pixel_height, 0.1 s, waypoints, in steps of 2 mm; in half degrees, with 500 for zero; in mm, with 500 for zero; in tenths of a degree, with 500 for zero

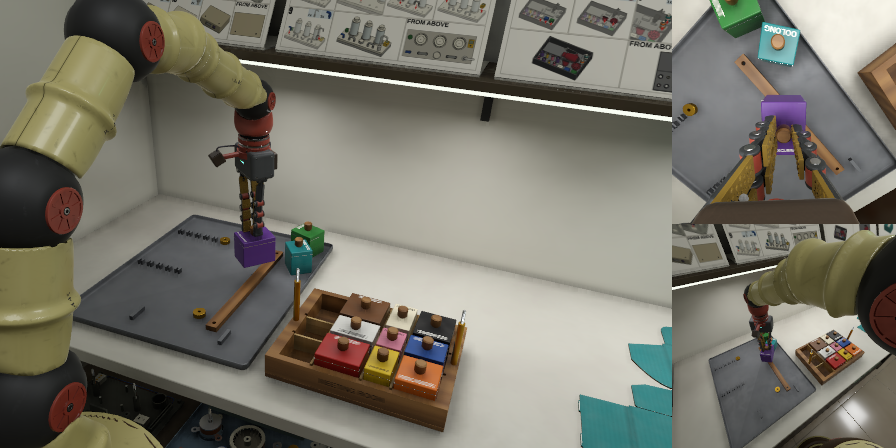R -145 534 1042, 0 100 0, 55 0 -84, 18. Base. Camera 1545, 3 45 89, 100 -6 0

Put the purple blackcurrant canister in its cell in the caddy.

R264219519499483500482 B500500500
